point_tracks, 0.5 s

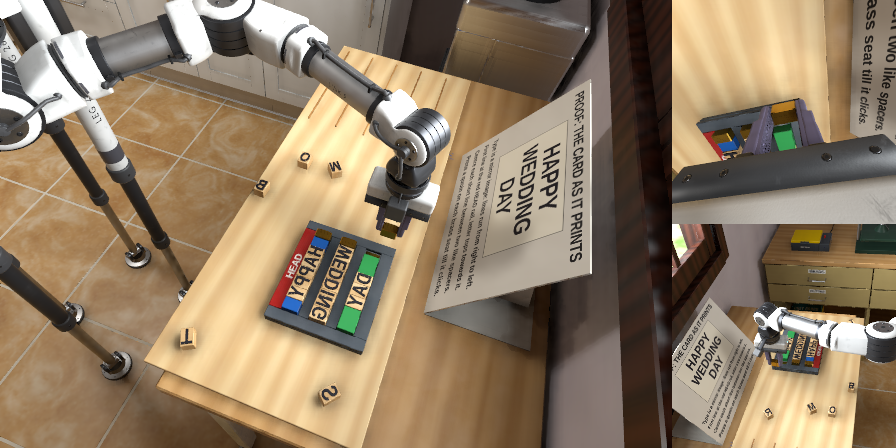R 101 4 775, -8 56 83, 94 32 -13, 29. Base. Camera 710, 7 -56 -82
0: (403.8, 183.7, 0.676)
1: (377.4, 220.9, 0.778)
2: (402.8, 229.5, 0.771)
base: (0.000, 0.000, 0.000)

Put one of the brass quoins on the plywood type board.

0: (414.1, 170.4, 0.708)
1: (390.0, 208.5, 0.810)
2: (409.6, 215.0, 0.805)
